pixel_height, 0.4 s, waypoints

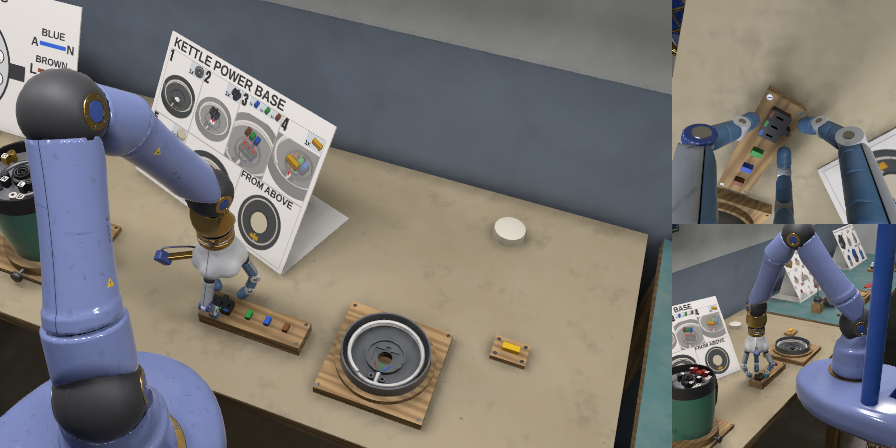R -181 1071 801, 0 100 0, 36 0 93, 45, tips 0 -40 146, 23 13 146, -23 13 146. Base. Camera 1117, 1 74 67, 100 -1 0

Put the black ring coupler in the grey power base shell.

R225296038500500500501t500500500i500500500m500500500
